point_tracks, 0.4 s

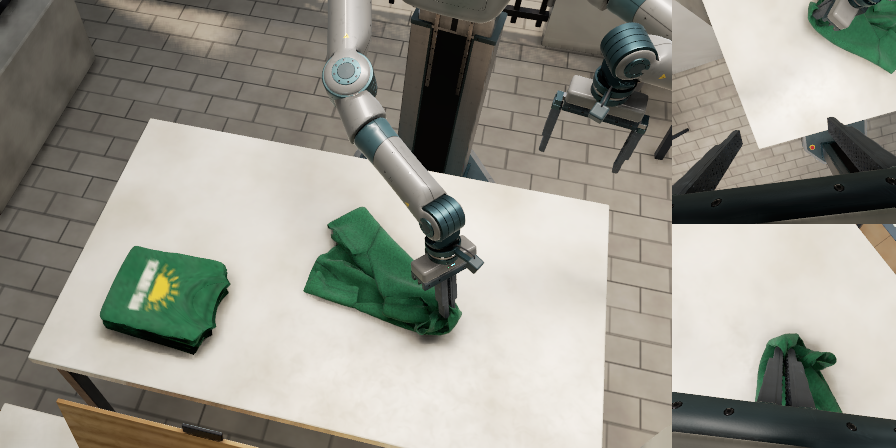R 235 180 1480, 15 74 66, -86 42 -29, 5. L 465 -133 1330, -1 55 84, -93 -31 20, 128. Base. Camera 1405, 0 -55 -84
0: (443.7, 268.7, 1.401)
1: (451.0, 305.5, 1.483)
2: (441.3, 311.0, 1.476)
10: (599.6, 109.9, 1.230)
11: (540.9, 141.7, 1.345)
12: (618.6, 164.6, 1.316)
base: (0.000, 0.000, 0.000)

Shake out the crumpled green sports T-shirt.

0: (443.0, 268.5, 1.401)
1: (449.5, 306.0, 1.482)
2: (441.8, 310.3, 1.476)
10: (599.5, 109.8, 1.230)
11: (540.8, 141.7, 1.345)
12: (618.5, 164.6, 1.315)
